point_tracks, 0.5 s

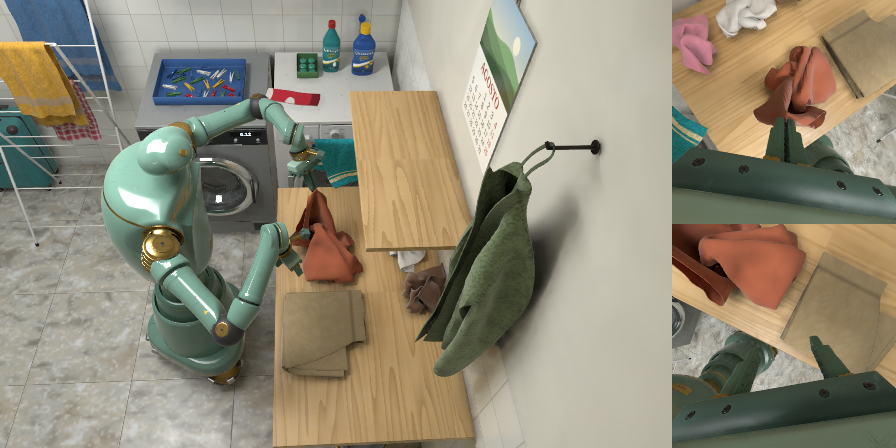R -144 130 1625, 16 45 88, 67 60 -43, 70. L -83 -134 1789, 28 78 56, -67 58 -47, 3. Base. Camera 2450, 3 -60 -80
0: (281.0, 248.3, 1.519)
1: (281.5, 254.7, 1.644)
2: (299.3, 272.6, 1.605)
10: (300.9, 156.1, 1.721)
11: (309.3, 186.8, 1.783)
12: (313.8, 183.3, 1.794)
base: (0.000, 0.000, 0.000)

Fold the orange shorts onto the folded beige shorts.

0: (274.1, 259.2, 1.500)
1: (274.7, 261.2, 1.626)
2: (296.0, 276.7, 1.596)
10: (296.9, 138.7, 1.674)
11: (309.4, 170.9, 1.727)
12: (313.4, 167.6, 1.737)
